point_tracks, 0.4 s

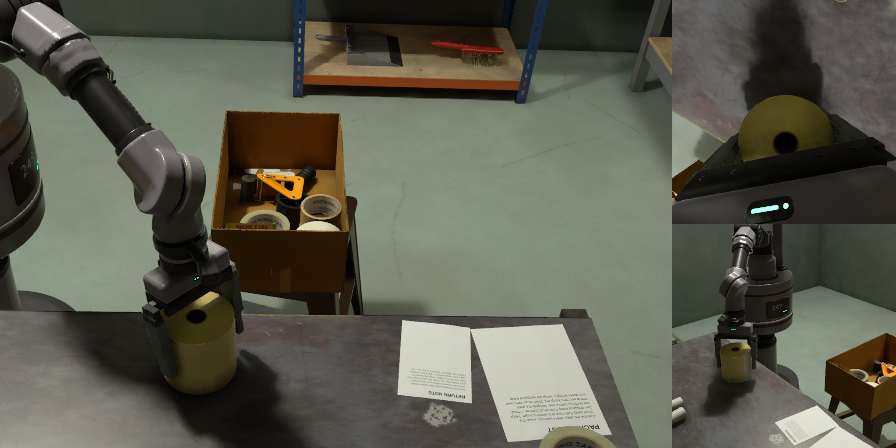R -187 170 1199, 7 84 54, -68 44 -59, 110. Camera 1697, 5 -77 -63
0: (187.5, 275.1, 1.135)
1: (236.5, 320.8, 1.237)
2: (164.9, 368.9, 1.161)

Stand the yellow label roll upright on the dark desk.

0: (187.9, 281.6, 1.140)
1: (236.7, 326.6, 1.243)
2: (165.4, 374.9, 1.167)
